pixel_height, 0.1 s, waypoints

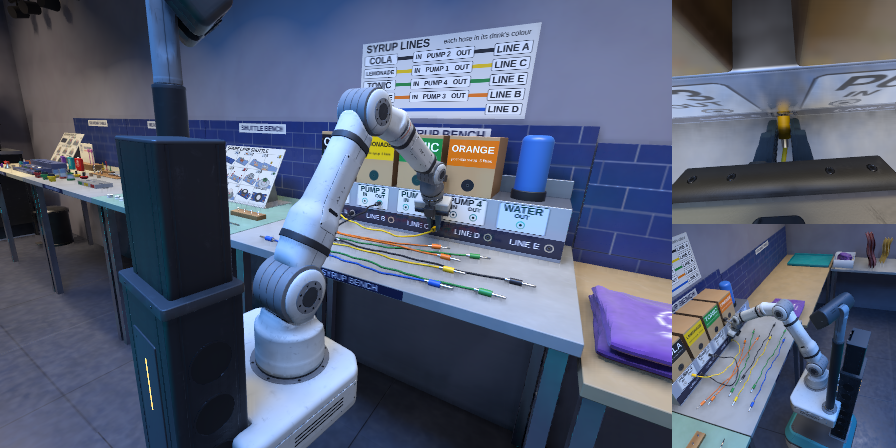R 351 296 1092, 26 87 41, 84 0 -54, 14. Base. Camera 348, 1 27 96, 100 -4 0

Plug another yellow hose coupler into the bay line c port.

R434225052501500499486 B500500500
